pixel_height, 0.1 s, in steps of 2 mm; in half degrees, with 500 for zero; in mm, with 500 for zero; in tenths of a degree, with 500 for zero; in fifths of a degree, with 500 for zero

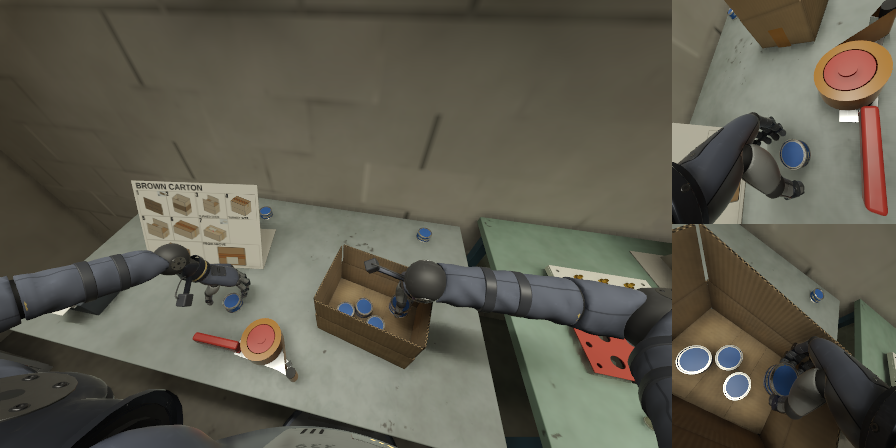R 168 586 257, -10 96 -24, 39 26 88, 48, tips 14 17 124, 21 79 125, 4 80 126, -13 72 121, -28 74 109. L -327 655 309, -23 97 -11, -87 -26 -43, 76, tips 15 -1 124, 21 -92 126, 4 -92 126, -13 -93 122, -27 -92 108. Base. Head 9 47. Camera 1496, 0 73 68, 100 0 0

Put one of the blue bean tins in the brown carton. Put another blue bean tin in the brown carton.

R395309434501501500485t502529493i499481496m501487497r500500500l500500500 L228298414500500500501t500500500i500500500m500500500r500500500l500498499 B500500500
